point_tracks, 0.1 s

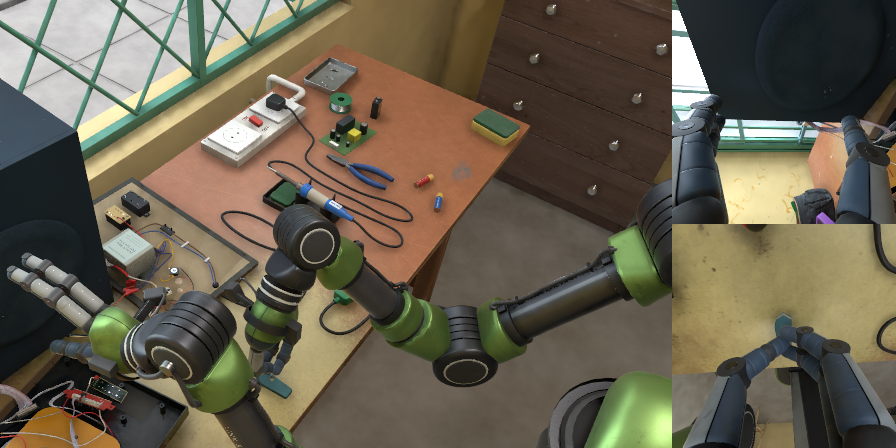R -101 213 1012, -10 70 70, 54 -55 63, 0, tips 0 -3 144, 12 4 146, -12 2 145. L -357 107 821, -91 -29 29, -2 74 68, 126, tips 0 75 145, 12 -74 147, -12 -74 147. Camera 917, 10 -71 -70
0: (271.1, 316.0, 0.928)
1: (264.4, 368.6, 1.006)
2: (272.4, 359.5, 1.019)
3: (0.000, -0.003, 0.144)
4: (0.012, 0.004, 0.146)
5: (-0.012, 0.002, 0.145)
10: (123.9, 343.5, 0.785)
11: (59.6, 346.4, 0.870)
12: (26.3, 269.0, 0.771)
13: (0.000, 0.075, 0.145)
14: (0.012, -0.074, 0.147)
15: (-0.012, -0.074, 0.147)

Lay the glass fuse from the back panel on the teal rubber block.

0: (271.7, 317.8, 0.931)
1: (264.9, 370.1, 1.009)
2: (272.8, 361.0, 1.022)
3: (0.000, 0.000, 0.143)
4: (0.012, 0.000, 0.144)
5: (-0.012, 0.000, 0.144)
10: (124.0, 343.5, 0.785)
11: (59.6, 346.4, 0.870)
12: (26.4, 269.0, 0.771)
